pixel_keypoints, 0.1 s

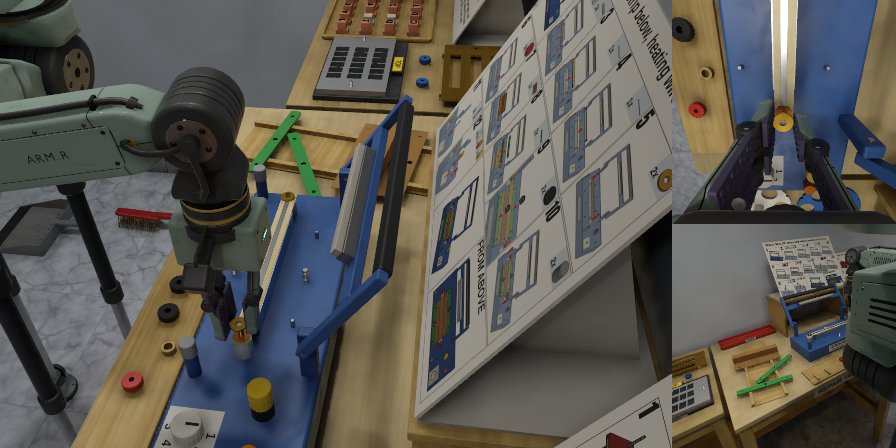R -106 101 728, 4 76 64, 99 7 -14, 17. Base. Camera 660, -4 -77 -64

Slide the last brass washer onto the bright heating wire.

R386515501388637500417641501 B500500500
